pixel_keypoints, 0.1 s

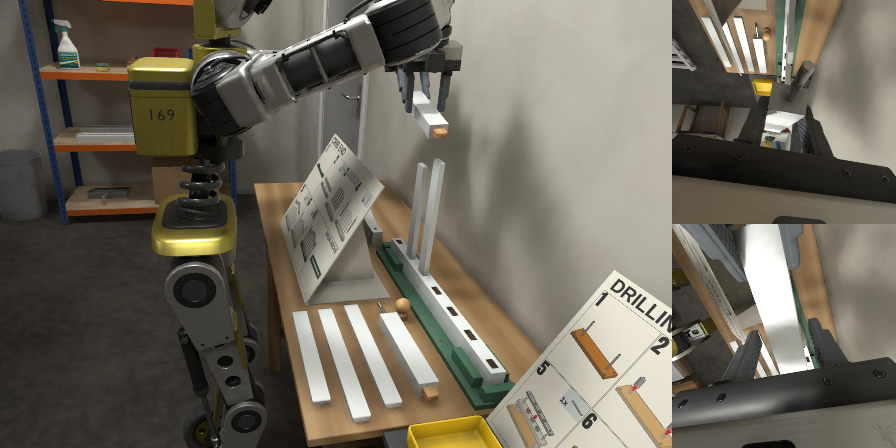R 180 -241 977, 0 85 53, 99 -5 9, 56. L 173 -277 1045, 10 97 -21, 99 -8 7, 36. Base. Camera 588, 5 -91 -41

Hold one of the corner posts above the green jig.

R594230500569323500606321500 L571234500589307499568308500 B500500500
